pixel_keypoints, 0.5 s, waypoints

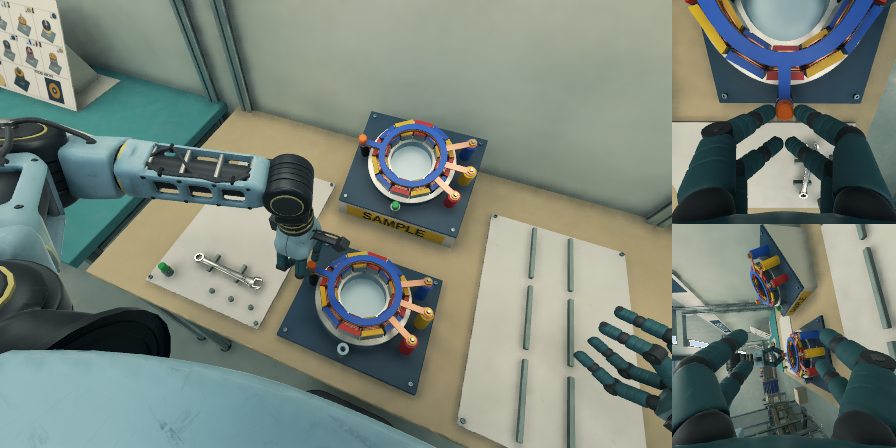R 383 164 448, -54 -52 66, 15 71 68, 69, tips 19 -43 131, 19 43 131, -19 42 131, -19 -42 131. L -65 71 614, 0 55 83, -38 77 -51, 17, tips 19 17 131, 19 -16 131, -19 -8 129, -19 9 129. Base. Camera 1529, 0 -55 -83

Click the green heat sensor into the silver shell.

R868785501781646497752691504t500500500r500500500 L455491468456560468468530478t500504500i500494500m500487502r500511502 B500500500
